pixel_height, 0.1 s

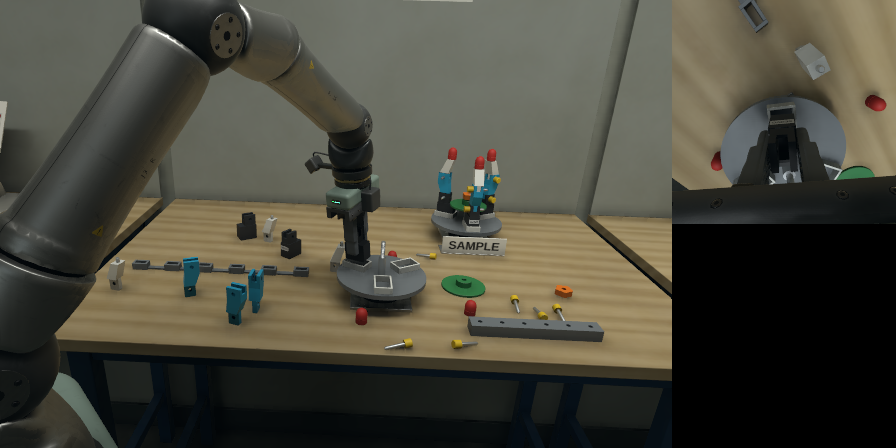R 49 372 840, 11 99 6, 53 -11 84, 23. Base. Camera 465, 1 37 93, 100 -3 0

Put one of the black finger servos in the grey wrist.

R356245090500500500477
